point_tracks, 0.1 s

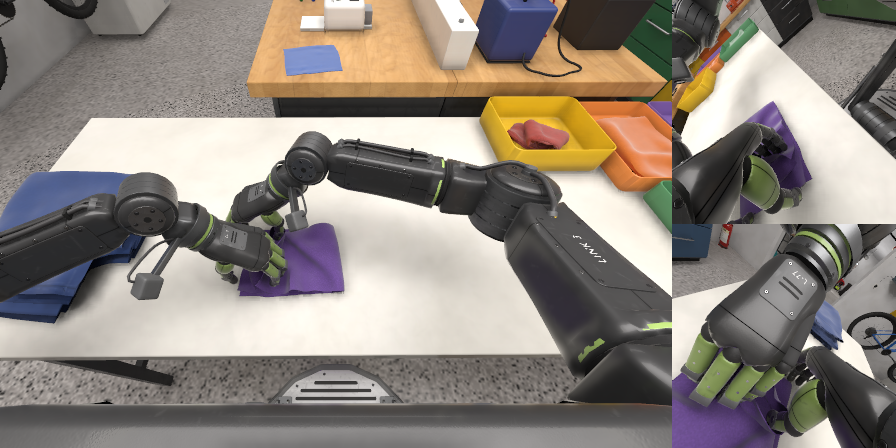R -155 23 580, -6 57 82, -100 0 -8, 51, tips 15 13 124, 21 79 125, 4 80 125, -13 80 121, -27 82 110. L -152 101 523, -9 58 81, -99 -2 -10, 56, tips 15 -11 124, 21 -83 125, 4 -82 125, -13 -82 122, -28 -85 110. Base. Head 0 55. Camera 509, 0 -57 -82
0: (247.9, 196.2, 0.482)
1: (276.4, 234.3, 0.583)
2: (241.0, 234.5, 0.577)
3: (0.015, 0.013, 0.124)
4: (0.021, 0.079, 0.125)
5: (0.004, 0.080, 0.125)
6: (-0.013, 0.080, 0.121)
7: (-0.027, 0.082, 0.110)
10: (240.5, 244.3, 0.425)
11: (230.8, 277.9, 0.519)
12: (273.3, 277.8, 0.527)
13: (0.015, -0.011, 0.124)
14: (0.021, -0.083, 0.125)
15: (0.004, -0.082, 0.125)
16: (-0.013, -0.082, 0.122)
17: (-0.028, -0.085, 0.110)
base: (0.000, 0.000, 0.000)
head: (-0.001, 0.961)

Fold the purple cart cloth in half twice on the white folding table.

0: (247.0, 195.8, 0.483)
1: (275.4, 234.0, 0.583)
2: (240.4, 234.2, 0.578)
3: (0.015, 0.014, 0.124)
10: (237.2, 244.9, 0.425)
11: (228.1, 278.5, 0.519)
12: (270.5, 278.4, 0.526)
16: (-0.013, -0.083, 0.122)
